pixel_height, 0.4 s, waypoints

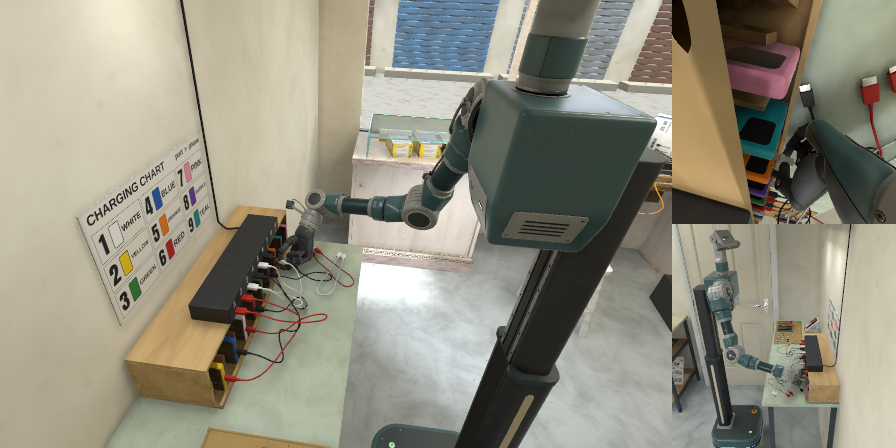R -145 681 848, -57 8 -82, 11 99 2, 0, tips 17 38 105, 18 60 107, 6 45 62, -11 43 56, -22 42 51. Base. Camera 731, 2 54 84, 100 -3 0

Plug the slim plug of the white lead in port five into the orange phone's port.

R277261050500500501500t503511494i502490495m500500500r500500500l501499501 B500500500
